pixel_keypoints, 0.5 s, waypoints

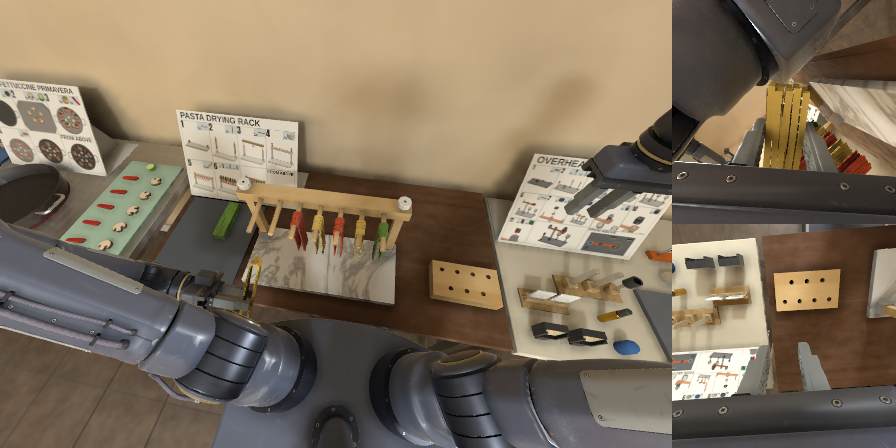R 459 -28 453, 0 56 83, -99 -13 8, 30. L -205 173 565, 96 24 15, -8 -26 96, 37. Base. Camera 732, 0 -56 -83

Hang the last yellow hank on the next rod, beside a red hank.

R815400500 L385561613435557558429584601 B500500500
